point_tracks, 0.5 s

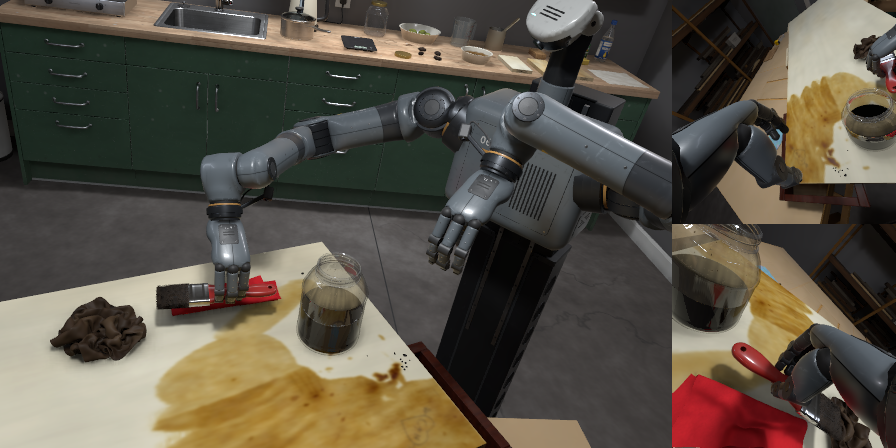R -192 125 1072, -15 84 52, 28 54 -79, 18, tips 16 25 124, 24 58 125, 6 60 125, -14 64 120. L 186 40 917, -14 83 54, 61 -36 71, 58, tips 17 -10 124, 27 -84 125, 6 -84 125, -16 -84 121. Camera 1684, 14 -84 -53
0: (237.1, 236.6, 1.009)
1: (232.0, 283.1, 1.087)
2: (234.8, 295.7, 1.057)
3: (0.016, 0.025, 0.124)
4: (0.024, 0.058, 0.125)
5: (0.006, 0.060, 0.125)
6: (-0.014, 0.064, 0.120)
10: (469.8, 183.5, 0.852)
11: (461.0, 239.0, 0.944)
12: (438.3, 257.7, 0.889)
13: (0.017, -0.010, 0.124)
14: (0.027, -0.084, 0.125)
15: (0.006, -0.084, 0.125)
16: (-0.016, -0.084, 0.121)

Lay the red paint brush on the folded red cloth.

0: (241.4, 224.0, 1.069)
1: (236.7, 271.0, 1.141)
2: (239.1, 278.0, 1.124)
3: (0.020, 0.046, 0.118)
4: (0.024, 0.046, 0.121)
5: (0.006, 0.051, 0.121)
10: (469.7, 183.5, 0.852)
11: (461.0, 239.1, 0.944)
12: (438.3, 257.7, 0.889)
13: (0.017, -0.009, 0.123)
14: (0.027, -0.084, 0.124)
16: (-0.016, -0.083, 0.121)
